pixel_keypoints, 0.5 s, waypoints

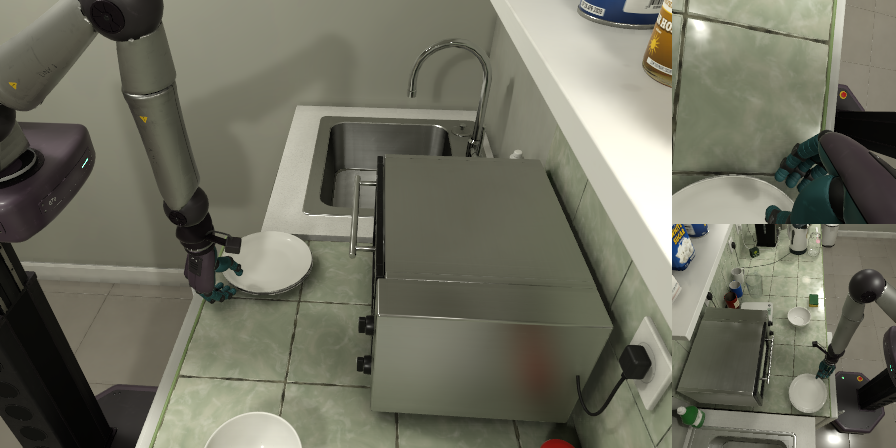R -212 119 1089, 41 22 89, -42 90 -2, 26, tips 15 26 124, 21 67 125, 4 68 125, -12 68 121, -28 70 109. Camera 820, 0 -78 -62

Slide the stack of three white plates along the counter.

R362571498402574499394600497t500500500i500500500m500498500r500499500l500500500
